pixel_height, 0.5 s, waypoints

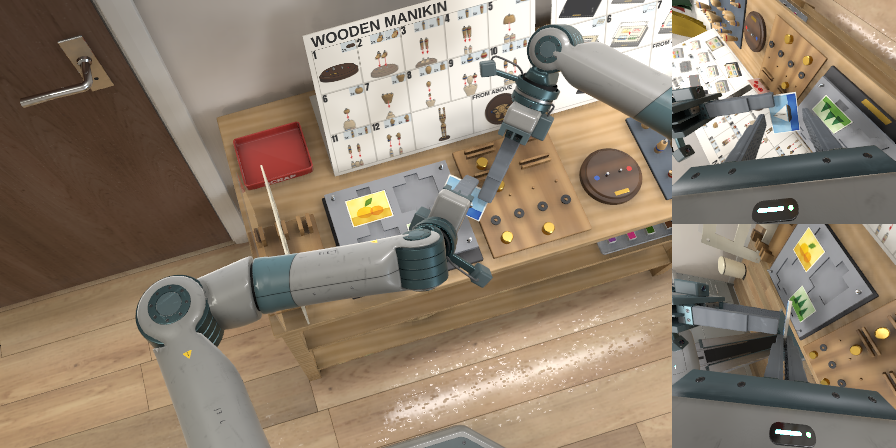R 206 1080 456, -33 71 -62, 34 70 62, 4. L 159 1080 440, 34 71 62, -34 71 -62, 68. Base. Camera 1233, -5 94 35, 100 5 0

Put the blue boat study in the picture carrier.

R487192154500500500496 L462198143501500500500 B500500500
